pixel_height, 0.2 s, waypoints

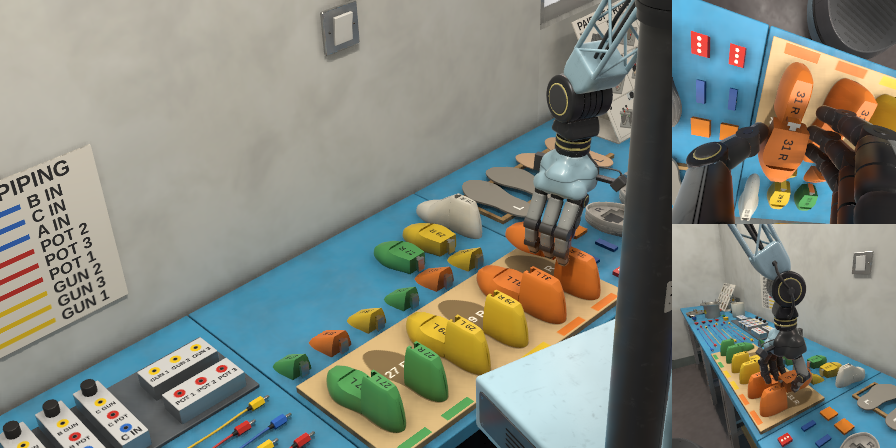R 323 964 1450, -8 100 -1, -60 -6 -80, 50, tips 0 -32 176, 30 50 178, 0 41 180, -30 41 180. Camera 1067, -5 53 85, 100 9 0

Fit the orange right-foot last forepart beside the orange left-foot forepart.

R560238098499501500485t500514496i500500500m500488498r500489498
